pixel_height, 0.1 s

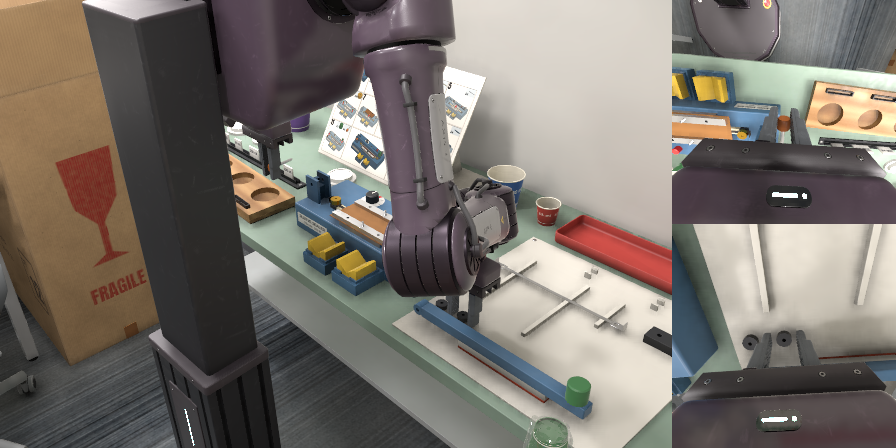R 177 764 933, 0 100 0, 64 0 -77, 35. L -168 633 1255, 0 100 -1, -64 0 77, 17. Base. Camera 779, -3 52 85, 100 6 0

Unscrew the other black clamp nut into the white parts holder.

R462312015500500500501 L270170146500500500483
